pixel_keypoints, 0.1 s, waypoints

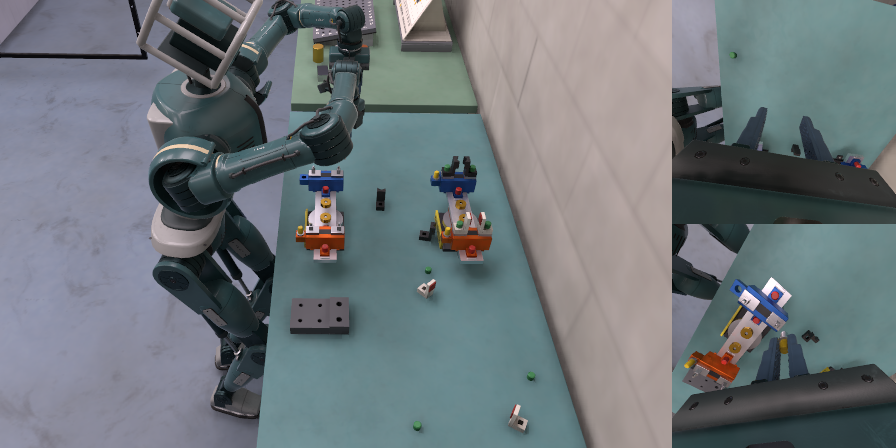R 20 -206 1489, -2 71 71, 59 -56 58, 12. L 37 -389 1644, -1 72 70, 100 4 -3, 47. Base. Camera 1110, 2 -71 -70

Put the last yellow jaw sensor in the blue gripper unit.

R508323499504384502508378497 L513240499523298499500297500 B497486525
